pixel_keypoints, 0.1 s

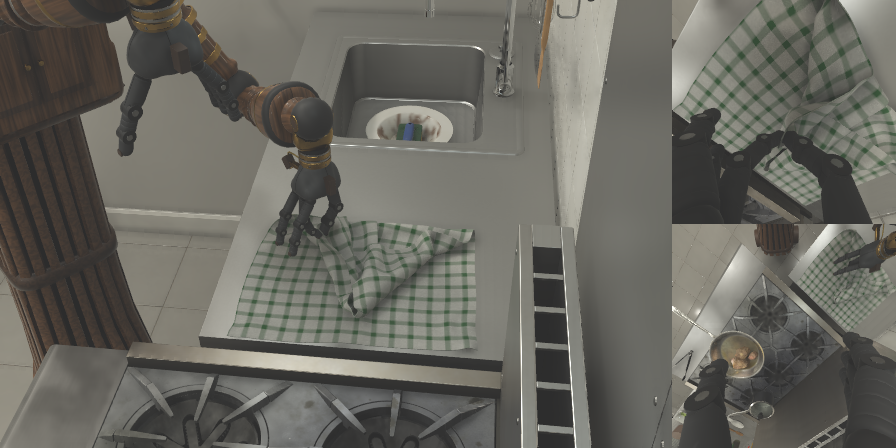R -208 -132 1173, 4 77 64, 80 -41 43, 126, tips 0 -75 145, 23 74 147, 0 74 147, -23 74 147. L -30 10 1712, 5 84 54, 81 -35 47, 0, tips 0 8 145, 23 -78 145, 0 -5 148, -23 -78 145. Camera 1225, -4 -77 -64

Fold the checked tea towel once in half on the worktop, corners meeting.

L471427493480508490470513491t500483491i500499500m500527484r500500500
